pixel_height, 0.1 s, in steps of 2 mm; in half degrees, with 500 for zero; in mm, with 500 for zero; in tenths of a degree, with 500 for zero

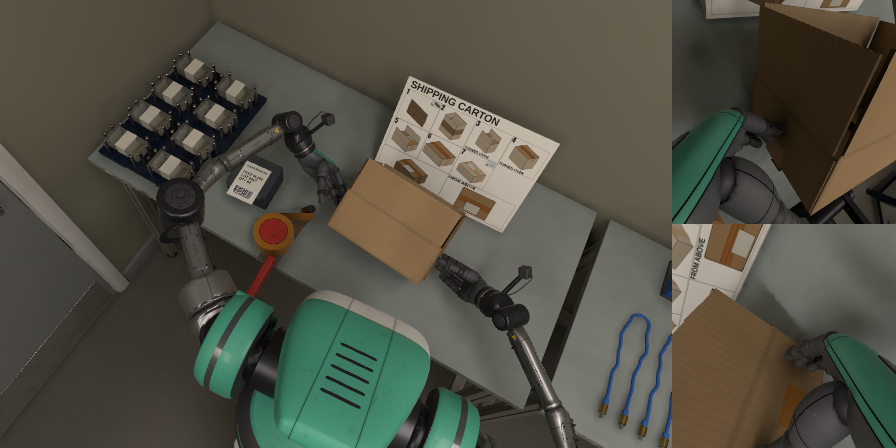R 360 1170 449, -80 7 59, 35 85 38, 96, tips 15 -10 123, 21 106 124, 4 106 125, -13 107 121, -28 104 102. L 84 1133 588, 26 30 -92, -57 -72 -40, 96, tips 15 13 123, 21 -107 124, 4 -106 125, -12 -107 121, -28 -104 102. Base. Camera 2122, 7 91 42, 100 -8 0

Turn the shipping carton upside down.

R439259475516499492490t501502500m500490502r500500500 L334201493498503498500t500501500i507496499m500501500r500501500l499501500 B500500500
